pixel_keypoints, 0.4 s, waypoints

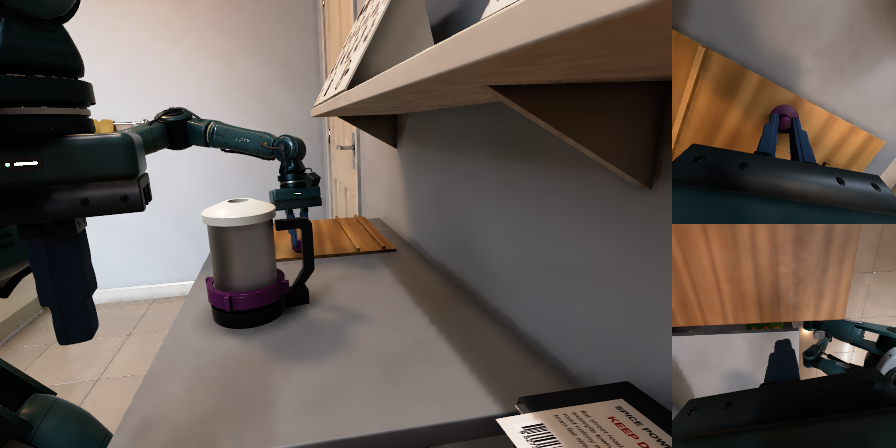R -174 65 257, 4 97 25, -94 12 -31, 0. L -83 36 890, 11 99 8, -92 13 -37, 16. Base. Camera 286, -4 -97 -25

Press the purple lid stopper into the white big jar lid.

R199370500262637503220648497 L454417469456498474465496466
